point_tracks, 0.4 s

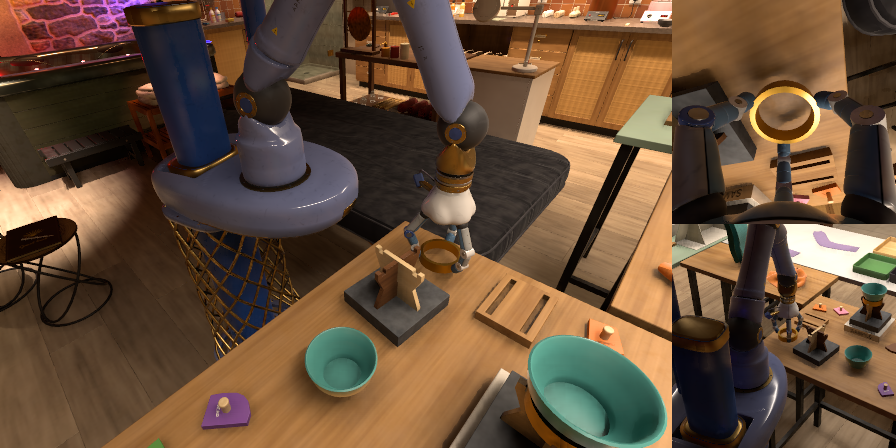R 203 54 680, 5 81 59, 99 2 -10, 74, tips 0 -44 146, 40 23 147, -39 22 147. Base. Camera 488, -5 -81 -59
0: (448.6, 198.3, 0.609)
1: (415.1, 250.2, 0.684)
2: (464.5, 251.4, 0.675)
3: (0.000, -0.044, 0.146)
4: (0.040, 0.023, 0.147)
5: (-0.039, 0.022, 0.147)
base: (0.000, 0.000, 0.000)

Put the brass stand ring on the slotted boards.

0: (451.5, 178.7, 0.585)
1: (420.4, 234.8, 0.659)
2: (463.6, 235.7, 0.651)
3: (0.000, -0.032, 0.144)
4: (0.022, 0.013, 0.142)
5: (-0.021, 0.012, 0.142)
